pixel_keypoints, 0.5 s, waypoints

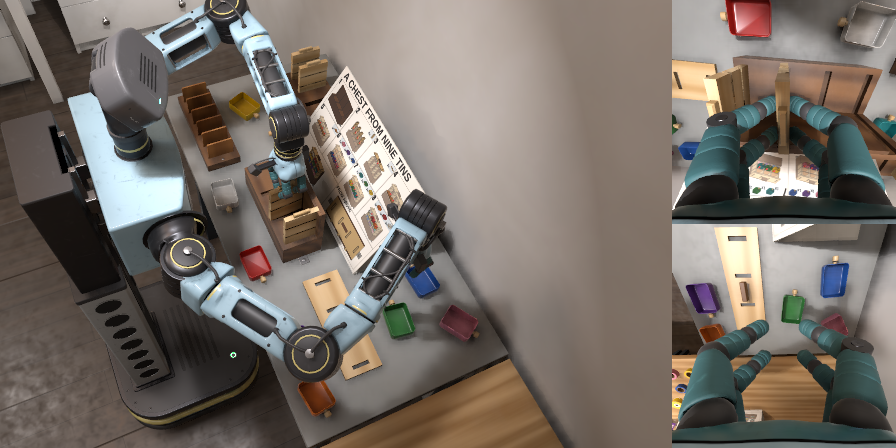R 133 93 1245, -8 51 86, 91 -31 27, 29, tips 19 -22 131, 19 22 131, -19 22 131, -19 -22 131. L -114 -84 1395, -9 52 85, -48 -77 42, 5, tips 19 10 130, 19 -12 130, -19 -11 131, -19 11 130. Base. Camera 1352, 8 -51 -86

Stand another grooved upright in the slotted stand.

R574524500552573499574559500t500500500i500500500m500500500r500500500 L453397500451441499454449501t500478488i500534477m500534476r500467478 B500500500
